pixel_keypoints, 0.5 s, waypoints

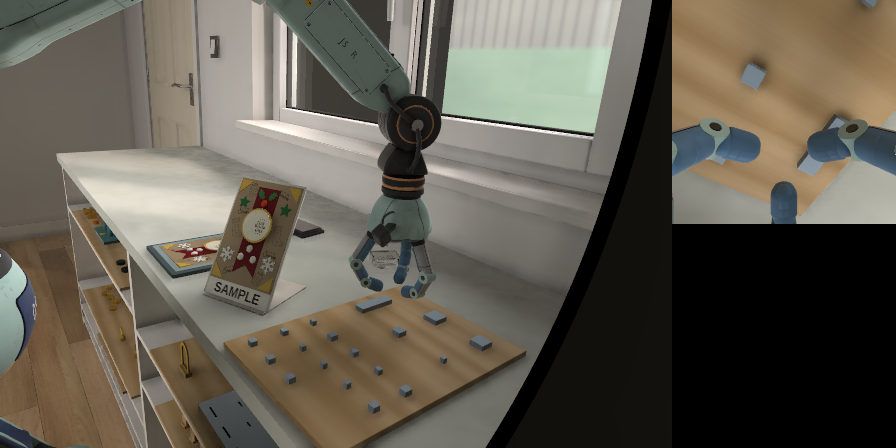R 88 99 729, -4 95 31, -60 -27 75, 35, tips 0 -25 133, 22 13 133, -22 13 132. Base. Camera 373, 4 -95 -31

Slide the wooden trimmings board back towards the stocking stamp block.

R571507434578638434552615438t500500500i500500500m500500500 B500500500
